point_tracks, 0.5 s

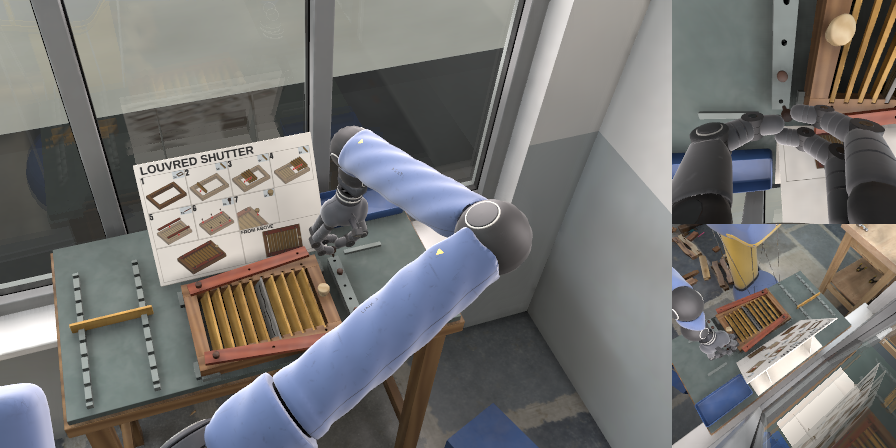R -4 54 1705, -18 64 74, -94 12 -33, 0, tips 0 -11 159, 15 17 162, -15 0 157. Base. Camera 1386, 3 -67 -74
0: (342.6, 212.9, 1.616)
1: (337.0, 244.8, 1.708)
2: (329.3, 245.8, 1.702)
3: (0.000, -0.011, 0.159)
4: (0.015, 0.017, 0.162)
5: (-0.015, 0.000, 0.157)
base: (0.000, 0.000, 0.000)

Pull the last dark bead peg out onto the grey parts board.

0: (342.4, 213.5, 1.616)
1: (337.1, 245.3, 1.709)
2: (329.4, 246.4, 1.703)
3: (0.000, 0.000, 0.153)
4: (0.015, 0.000, 0.152)
5: (-0.015, -0.004, 0.154)
base: (0.000, 0.000, -0.001)
